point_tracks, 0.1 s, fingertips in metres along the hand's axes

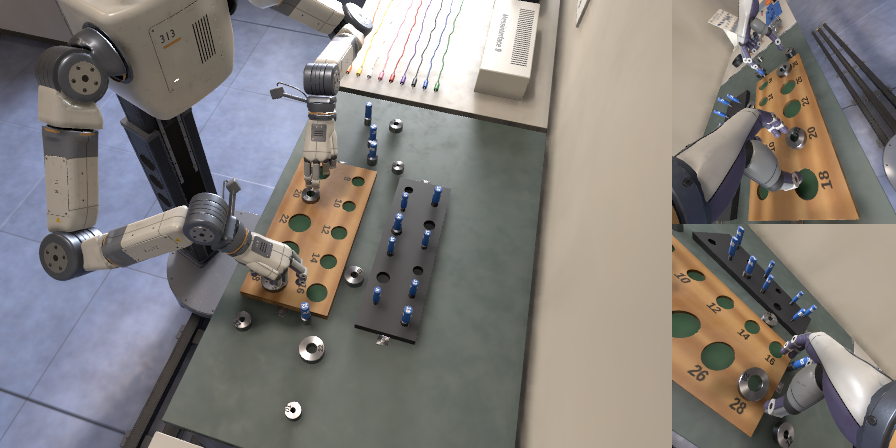R -123 104 1056, 0 58 81, 99 11 -8, 78, tips 15 0 125, 24 93 125, 6 95 125, -10 41 65, -21 40 59. L -51 -125 1235, 1 58 81, 6 -81 58, 66, tips 15 -7 124, 23 -87 125, 6 -89 125, -10 -40 64, -22 -39 57. Camera 1009, 0 -58 -82
0: (269.5, 241.2, 0.958)
1: (252.4, 270.2, 1.060)
2: (299.0, 275.9, 1.052)
3 thumb: (0.015, 0.000, 0.125)
4 index: (0.024, 0.093, 0.125)
5 middle: (0.006, 0.095, 0.125)
6 ring: (-0.010, 0.041, 0.065)
7 little: (-0.021, 0.040, 0.059)
10: (311.5, 135.7, 1.137)
11: (315.3, 158.2, 1.260)
12: (312.2, 185.0, 1.210)
13 thumb: (0.015, -0.007, 0.124)
14 index: (0.023, -0.087, 0.125)
15 middle: (0.006, -0.089, 0.125)
16 ring: (-0.010, -0.040, 0.064)
17 little: (-0.022, -0.039, 0.057)

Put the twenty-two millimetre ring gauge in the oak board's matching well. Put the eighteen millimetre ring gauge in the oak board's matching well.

0: (280.2, 254.9, 0.916)
1: (263.3, 282.5, 1.019)
2: (308.0, 291.2, 1.008)
3 thumb: (0.015, 0.004, 0.125)
4 index: (0.024, 0.089, 0.125)
5 middle: (0.006, 0.091, 0.125)
6 ring: (-0.010, 0.040, 0.066)
7 little: (-0.021, 0.039, 0.060)
10: (316.9, 115.5, 1.160)
11: (322.1, 139.7, 1.282)
12: (315.2, 164.8, 1.233)
13 thumb: (0.015, -0.006, 0.124)
14 index: (0.024, -0.087, 0.125)
15 middle: (0.006, -0.087, 0.126)
16 ring: (-0.010, -0.041, 0.066)
17 little: (-0.022, -0.039, 0.059)
